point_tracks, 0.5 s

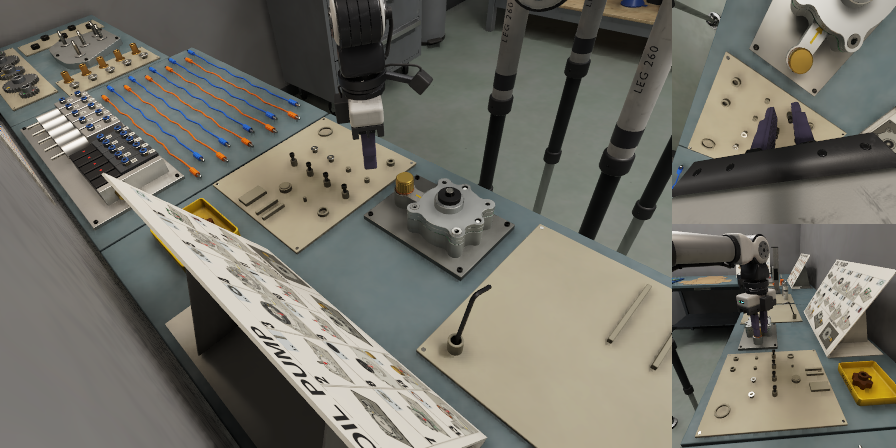R 56 -113 726, 13 70 71, 2 71 -70, 21. Base. Camera 527, -13 -69 -71
0: (362.6, 89.4, 0.642)
1: (367.7, 147.8, 0.741)
2: (369.5, 162.7, 0.712)
base: (0.000, 0.000, 0.000)

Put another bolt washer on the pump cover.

0: (324.8, 78.2, 0.721)
1: (333.9, 132.1, 0.820)
2: (334.3, 145.1, 0.791)
